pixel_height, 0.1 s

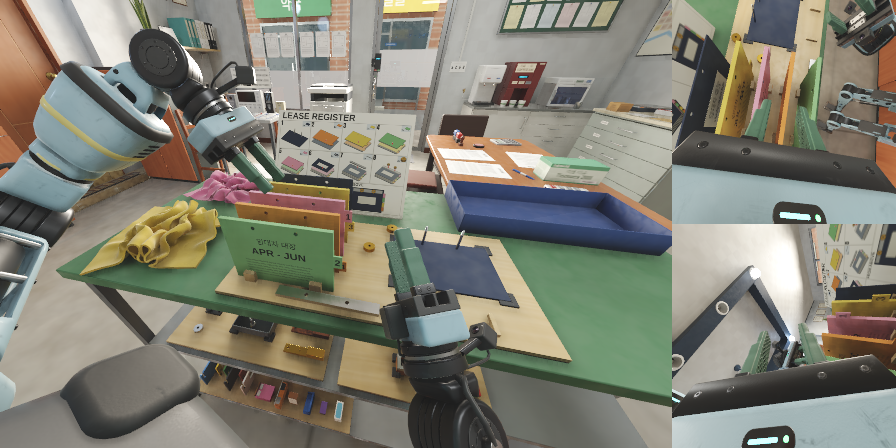R 87 203 241, -17 -51 84, -5 86 51, 40. L -116 165 374, 61 79 -12, -24 4 -97, 36. Base. Head 32 35. Camera 377, 0 57 82, 100 0 0

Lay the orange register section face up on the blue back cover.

R392244171497499505510 L270184200494494502500
